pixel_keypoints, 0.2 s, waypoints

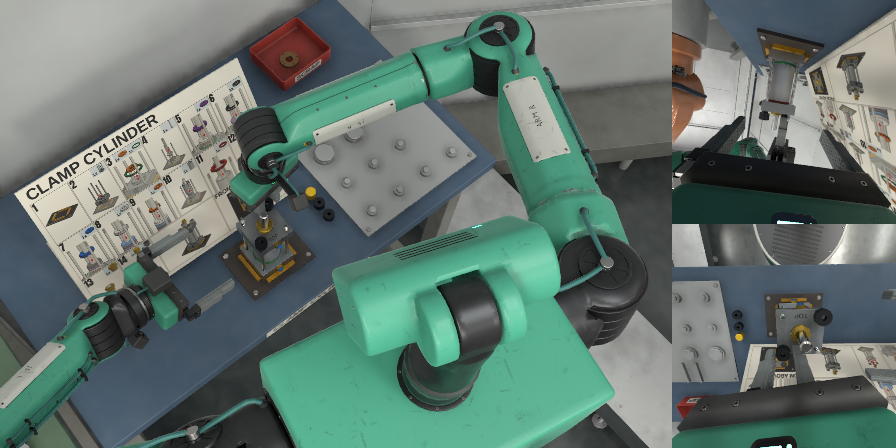R -117 -37 1432, -4 42 90, -66 67 -34, 25. L -218 61 1397, 72 -50 49, -67 -68 29, 110. Base. Camera 1436, 4 -42 -91

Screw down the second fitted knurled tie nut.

R428414500438454499422477501 L308612500 B500500500
